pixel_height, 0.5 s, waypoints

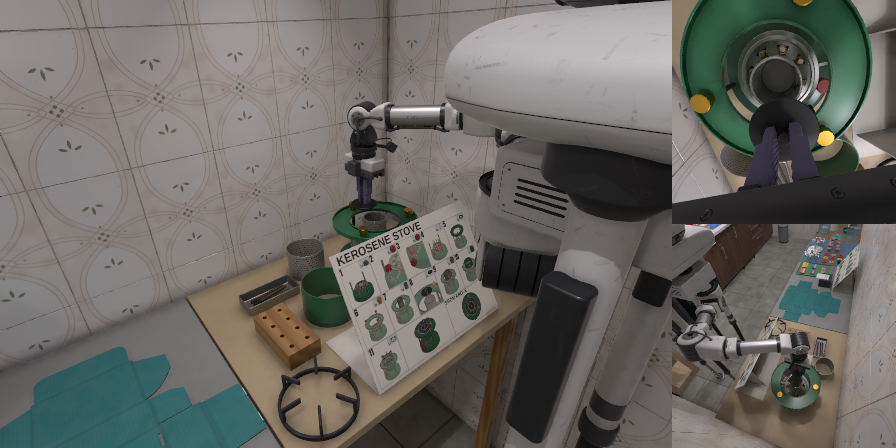R 59 418 970, 0 100 0, 60 0 -80, 13. Base. Camera 671, -2 45 89, 100 5 0

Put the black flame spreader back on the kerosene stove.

R374205218500500500496 B500500500
